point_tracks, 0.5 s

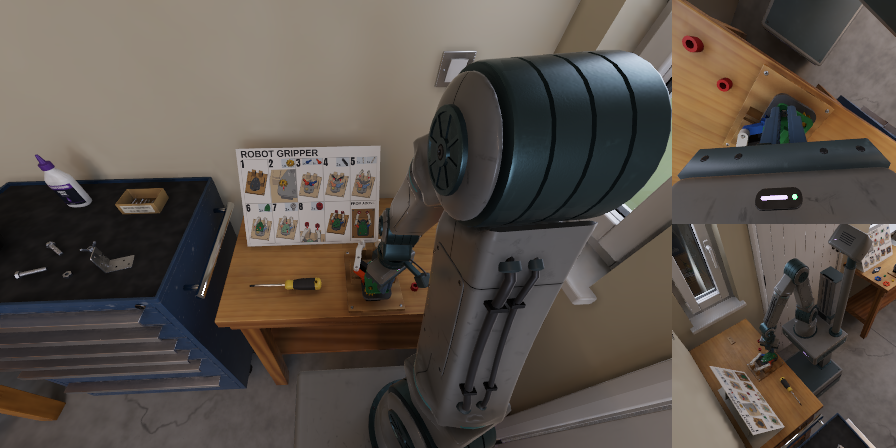R 124 158 682, 0 69 73, -77 47 -44, 10. Base. Camera 683, 0 -68 -73
0: (391.2, 257.1, 0.595)
1: (388.0, 282.0, 0.688)
2: (380.0, 288.6, 0.676)
base: (0.000, 0.000, 0.000)

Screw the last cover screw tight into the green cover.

0: (391.2, 257.3, 0.594)
1: (389.6, 280.4, 0.692)
2: (377.5, 290.4, 0.672)
